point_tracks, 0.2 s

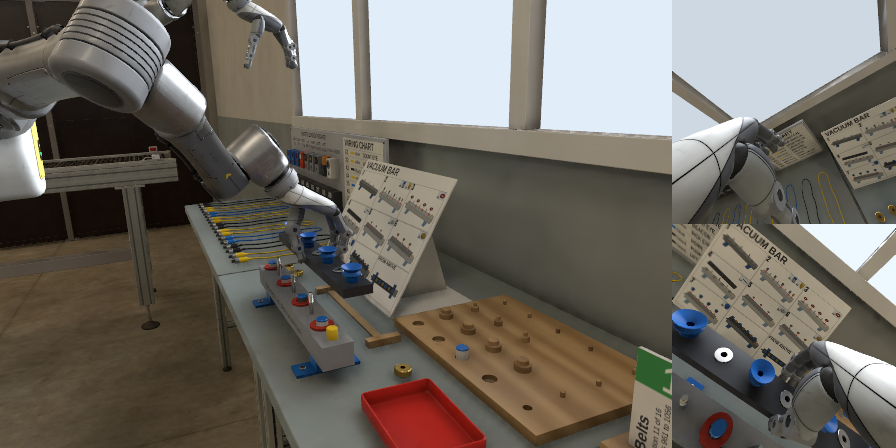R -37 57 983, 4 97 24, 93 -13 35, 46, tips 14 20 134, 25 82 135, 7 82 135, -11 83 131. L -163 -405 1278, 4 97 24, -84 17 -51, 104, tips 9 10 133, 25 -112 135, 6 -113 135, -11 -113 131. Camera 415, -5 -97 -24
0: (312.5, 191.2, 0.954)
1: (299.6, 254.7, 0.971)
2: (331.6, 249.7, 0.994)
3: (0.014, 0.020, 0.134)
4: (0.025, 0.082, 0.135)
5: (0.007, 0.082, 0.135)
6: (-0.011, 0.083, 0.131)
10: (266.7, 10.9, 1.248)
11: (247.5, 62.1, 1.246)
12: (292.1, 61.8, 1.309)
13: (0.009, 0.010, 0.133)
14: (0.025, -0.112, 0.135)
15: (0.006, -0.113, 0.135)
16: (-0.011, -0.113, 0.131)

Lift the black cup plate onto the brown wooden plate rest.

0: (323.9, 189.3, 0.962)
1: (314.8, 251.9, 0.982)
2: (339.2, 248.0, 0.999)
3: (0.014, 0.061, 0.120)
4: (0.023, 0.058, 0.129)
5: (0.006, 0.069, 0.132)
6: (-0.011, 0.076, 0.130)
10: (266.5, 11.0, 1.249)
11: (247.4, 62.1, 1.246)
12: (292.0, 61.9, 1.310)
